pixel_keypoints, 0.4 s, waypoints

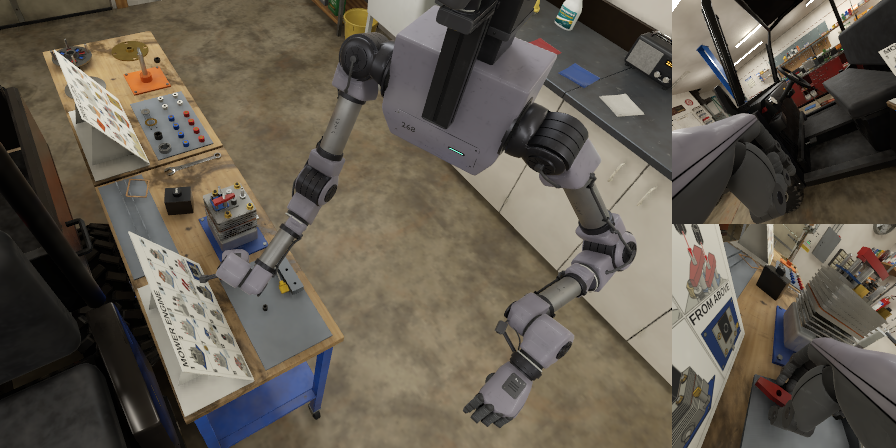R -320 158 1426, -8 61 79, -17 -79 59, 28, tips 15 26 124, 22 69 125, 5 68 125, -11 40 66, -27 38 59. L 282 391 971, -38 70 60, 58 -32 75, 0, tips 21 -44 80, 20 -47 125, 5 -44 74, -11 -40 66, -27 -37 60. Base. Camera 1256, 9 -61 -78

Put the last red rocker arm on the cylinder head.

R392542500396583502396567498t500505500i500496500m500495500r500500500l500500500 Lt500499500i500500500m500500500r500500500l500500500 B500500500
